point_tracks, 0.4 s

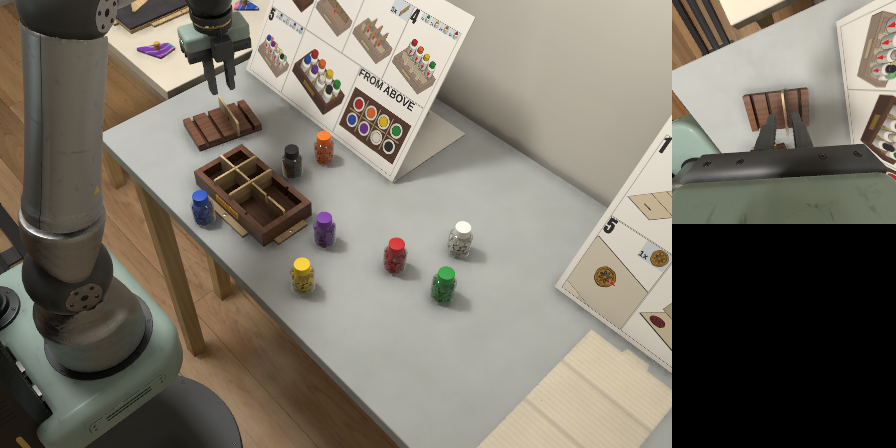R -204 -250 1172, -1 65 76, 89 -34 31, 22. Base. Camera 1624, 1 -64 -76
0: (212.0, 24.0, 1.081)
1: (209.5, 86.3, 1.166)
2: (231.6, 79.8, 1.179)
base: (0.000, 0.000, 0.000)

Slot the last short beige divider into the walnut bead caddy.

0: (212.1, 32.4, 1.100)
1: (209.6, 93.3, 1.184)
2: (231.8, 86.1, 1.198)
